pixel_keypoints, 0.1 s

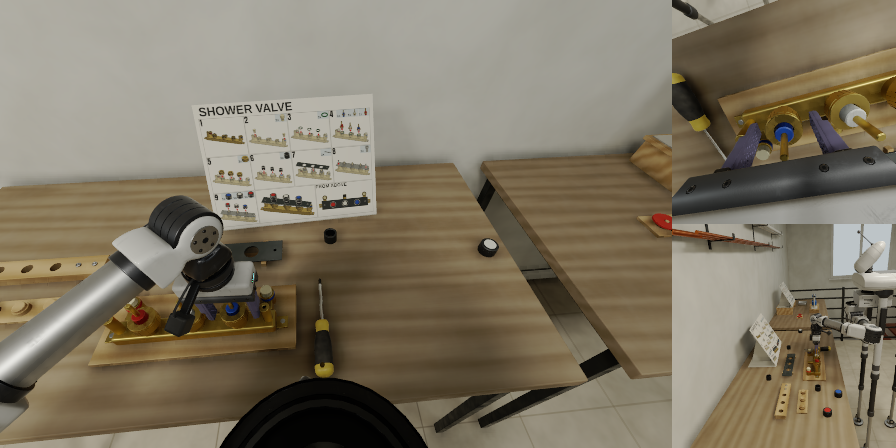R -184 157 523, 0 68 73, -100 3 -3, 68. Base. Head -6 47. Camera 563, 0 -68 -73

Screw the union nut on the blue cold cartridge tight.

R377573500422617516372640483 B500500500
